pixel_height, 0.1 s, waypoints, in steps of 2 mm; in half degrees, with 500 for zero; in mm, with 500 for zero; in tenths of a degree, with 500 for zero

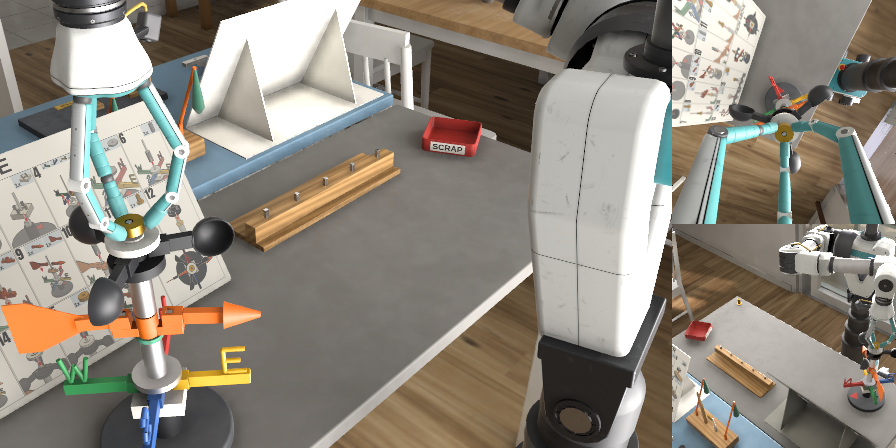R -205 405 618, 0 100 0, 65 0 -76, 23, tips 0 -17 198, 15 10 198, -16 10 199. Base. Camera 1462, 0 55 83, 100 0 0

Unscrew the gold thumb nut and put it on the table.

R126219529500370501486t500509498i483491494m516488494 B501499500
